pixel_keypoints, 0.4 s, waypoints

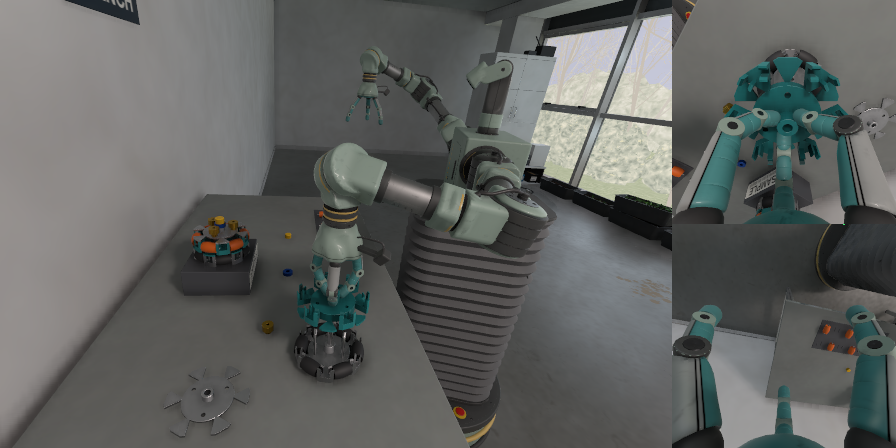R 129 -462 1416, -7 91 41, -20 39 -90, 142, tips 0 -82 147, 71 41 147, -71 41 147. L -3 131 614, -6 91 42, -11 41 -91, 17, tips 0 20 145, 12 -6 145, -13 -8 145. Base. Camera 513, 7 -91 -41

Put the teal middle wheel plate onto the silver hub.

R531299500530340500526345500 L500527481495617492496606470t500488494i484507490m517511489 B500500500
